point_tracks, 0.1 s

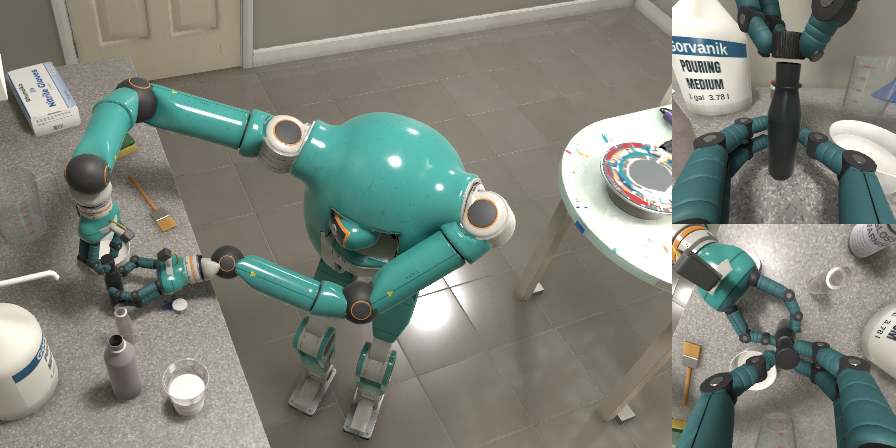R -455 67 1348, -10 66 75, -47 63 -62, 16, tips 0 -16 145, 12 18 146, -12 17 146. L -459 127 1415, -98 19 -11, -22 -76 62, 27, tips 0 22 145, 12 -22 146, -12 -22 146. Camera 1246, 10 -66 -75
0: (97.2, 216.6, 1.258)
1: (113.1, 250.5, 1.359)
2: (100.7, 262.5, 1.337)
3: (0.000, -0.016, 0.145)
4: (0.012, 0.018, 0.146)
5: (-0.012, 0.017, 0.146)
10: (173.1, 271.8, 1.428)
11: (115.6, 274.5, 1.429)
12: (116.0, 292.5, 1.401)
13: (0.000, 0.022, 0.145)
14: (0.012, -0.022, 0.146)
15: (-0.012, -0.022, 0.146)

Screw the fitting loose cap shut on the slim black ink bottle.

0: (97.0, 218.3, 1.261)
1: (110.4, 254.4, 1.358)
2: (103.1, 261.5, 1.345)
3: (0.000, -0.001, 0.139)
4: (0.012, 0.006, 0.142)
5: (-0.012, 0.007, 0.142)
10: (173.1, 272.8, 1.429)
11: (115.8, 278.5, 1.426)
12: (116.1, 290.8, 1.407)
13: (0.000, -0.004, 0.133)
14: (0.012, -0.001, 0.138)
15: (-0.012, 0.000, 0.138)
